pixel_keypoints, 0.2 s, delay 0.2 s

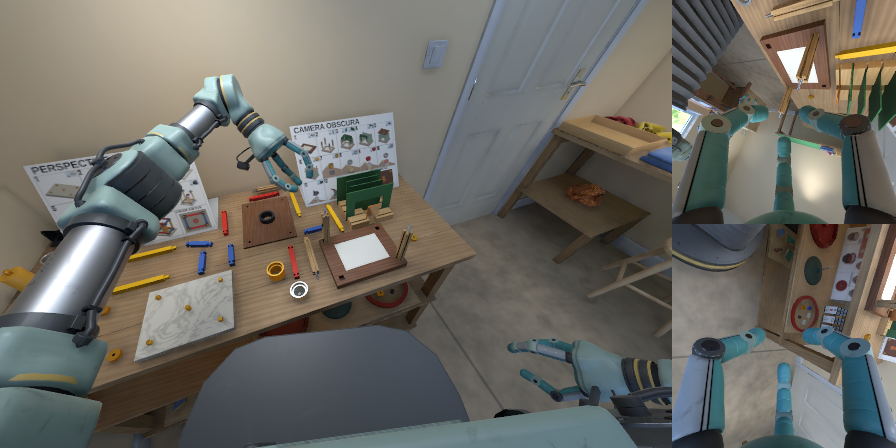R 416 293 495, -47 27 84, 1 -95 31, 49, tips 0 -33 147, 28 16 147, -28 17 147. L -93 -111 571, 62 71 33, -33 -15 93, 42, tips 0 29 146, 25 -14 146, -25 -14 146. Base. Head -6 46. Camera 605, 0 -69 -72

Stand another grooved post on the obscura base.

R765719500690726498682668502i500500500m500500500 L445403494471465489487452502t500500500i500500500m500500500 B500500500
